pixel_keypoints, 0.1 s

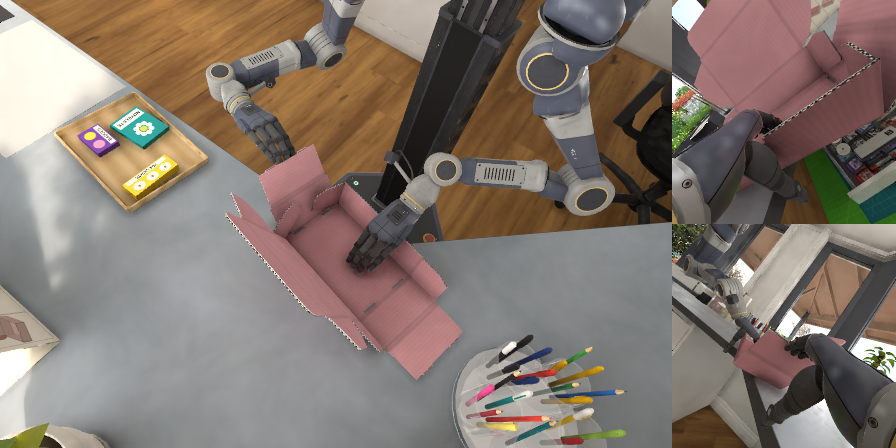R -126 -153 926, 39 88 28, 46 8 -88, 96, tips 15 -12 123, 21 106 124, 4 106 125, -13 107 121, -28 104 102. L 74 55 917, -30 64 71, 65 -40 64, 96, tips 15 12 123, 21 -106 124, 4 -106 125, -12 -106 121, -28 -103 103. Base. Camera 1554, 11 -51 -86

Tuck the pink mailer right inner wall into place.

R423327508439402508456398508t500500501i500501500m500500500r500500500 L551487508546520506517554516t500500500i500500500m501516503r500500500l500499500 B500500500
